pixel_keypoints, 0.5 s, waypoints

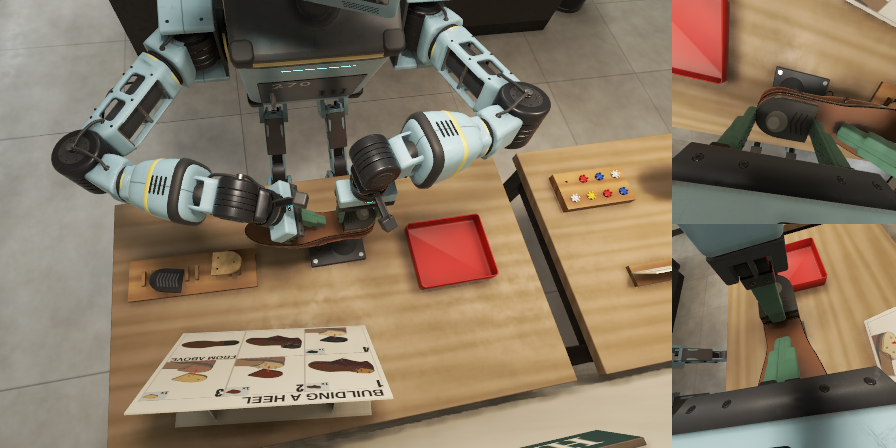R -37 -7 833, 66 17 73, 18 91 -37, 0. L 50 -22 841, -7 38 92, -98 14 -13, 72. Base. Camera 1751, 6 -38 -92

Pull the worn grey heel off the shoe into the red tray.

R439481508480490508482502509 L531439480504483484542476482 B500500500
